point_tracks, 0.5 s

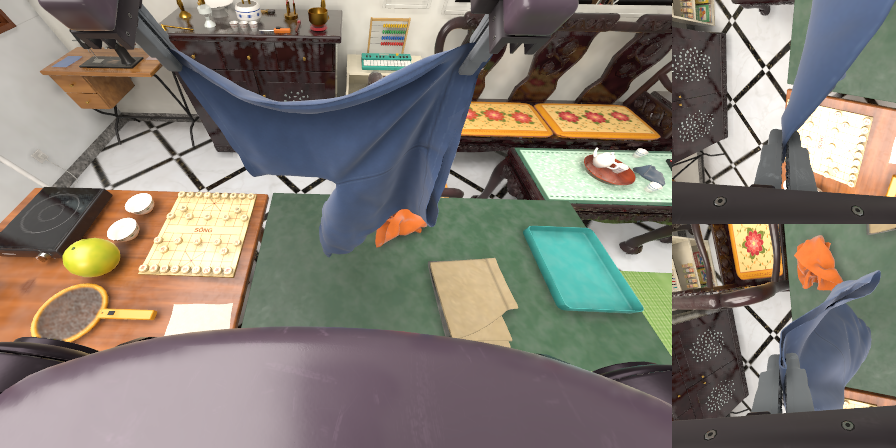R 187 -227 312, 2 8 100, -4 100 -8, 3. L -236 -237 319, 2 8 100, -3 100 -8, 4. Base. Head 2 58. Camera 1612, 0 -53 -85
0: (550.0, -52.1, 0.193)
1: (469.2, 52.0, 0.313)
2: (469.3, 67.8, 0.311)
10: (66.9, -54.2, 0.199)
11: (168.4, 64.1, 0.318)
12: (169.9, 48.6, 0.320)
base: (0.000, 0.000, 0.000)
head: (0.038, 1.004)

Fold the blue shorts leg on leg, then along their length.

0: (554.8, -51.8, 0.193)
1: (471.9, 53.1, 0.313)
2: (472.0, 66.9, 0.312)
10: (70.5, -55.9, 0.199)
11: (170.6, 64.2, 0.317)
12: (172.3, 46.9, 0.319)
base: (0.000, -0.001, -0.001)
